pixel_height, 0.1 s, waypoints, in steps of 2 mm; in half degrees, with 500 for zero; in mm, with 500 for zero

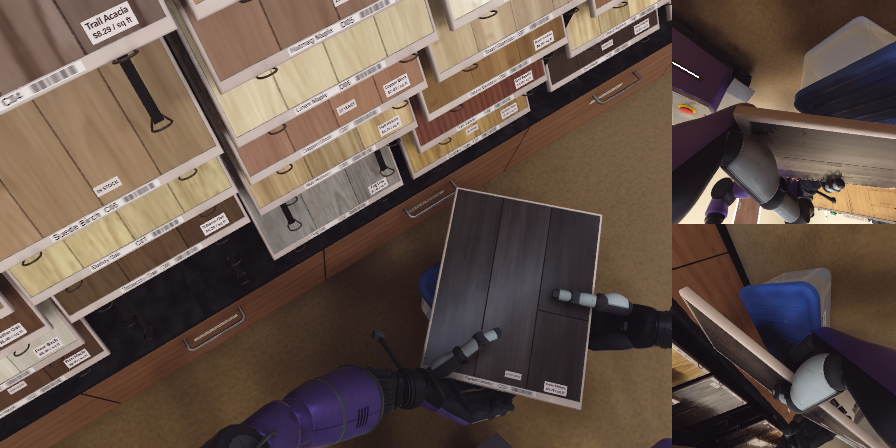R 546 1482 371, -93 -31 20, -28 95 15, 15, tips 29 68 215, 37 110 221, 7 108 221, -22 103 213, -48 100 191. L 392 1498 221, 90 -11 42, -29 -87 40, 139, tips 32 12 213, 36 -158 220, 6 -150 220, -22 -166 213, -49 -176 183. Camera 1899, 0 93 36, 100 0 0

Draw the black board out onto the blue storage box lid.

R556295212500499508485t501524491i499476493m500484494r500493498l500500500 L498358201500501499492t497493501i500504500m500500500r500504500l501504502
